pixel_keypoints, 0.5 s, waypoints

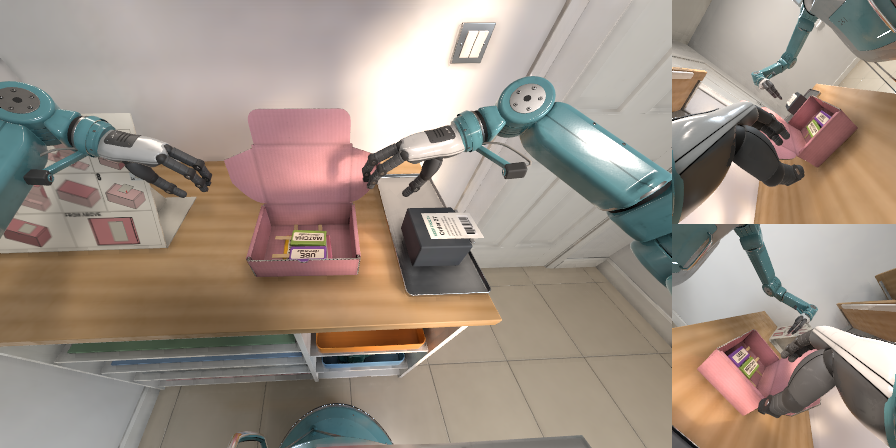R 106 -74 437, -41 55 73, -91 -16 -39, 73, tips 15 4 125, 21 89 125, 4 95 125. L -289 -71 447, 38 53 76, -93 21 31, 46, tips 15 -17 124, 21 -77 125, 4 -77 125. Base. Camera 452, 0 -67 -74

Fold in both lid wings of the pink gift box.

R600364559561418568540422568t500512500i500488500m500484500 L311367534368422562386424527t500501500i500500500m500500500 B500500500
